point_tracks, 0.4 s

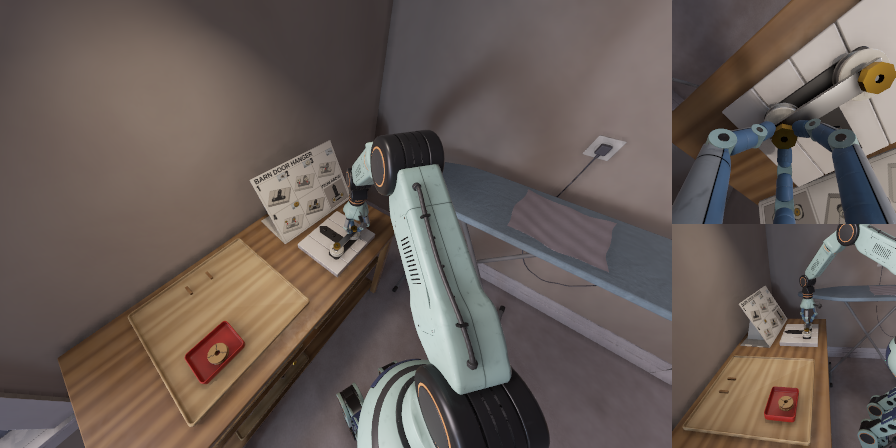R 75 16 924, 0 66 75, -96 -21 18, 23, tips 0 -20 146, 18 9 146, -16 10 146. Base. Camera 790, 0 -66 -75
0: (355.1, 206.0, 0.834)
1: (358.3, 228.0, 0.920)
2: (348.1, 225.7, 0.928)
3: (0.000, -0.020, 0.146)
4: (0.018, 0.009, 0.146)
5: (-0.016, 0.010, 0.146)
base: (0.000, 0.000, 0.000)

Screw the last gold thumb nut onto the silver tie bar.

0: (355.2, 206.2, 0.834)
1: (355.0, 229.3, 0.916)
2: (351.3, 224.8, 0.932)
3: (0.001, -0.007, 0.141)
4: (0.000, -0.001, 0.137)
5: (-0.003, 0.003, 0.139)
